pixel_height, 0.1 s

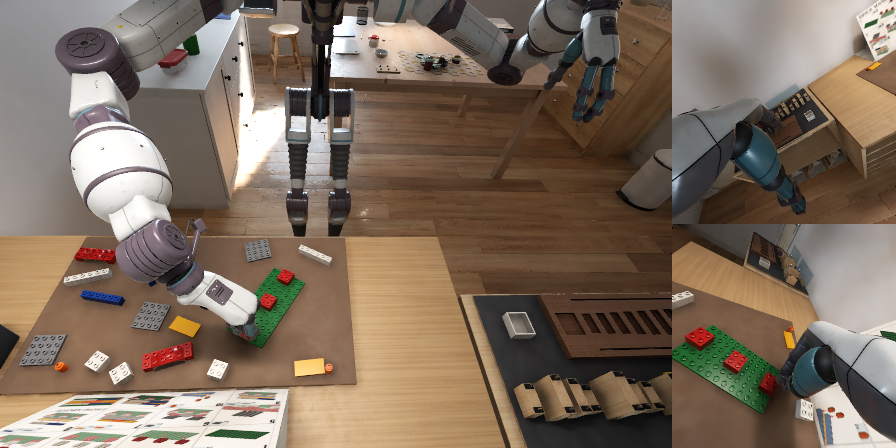R -160 673 303, 0 100 0, 92 0 -38, 0, tips 12 56 150, 27 56 152, 9 54 93. L 552 336 721, 0 100 0, -6 0 100, 119, tips 21 13 152, 30 -130 154, 6 -130 154. Base. Camera 748, 4 74 67, 100 -6 0

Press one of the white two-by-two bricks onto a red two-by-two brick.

R227340076500493500512t505477503i496526503m500500500 L564097411 B500500500
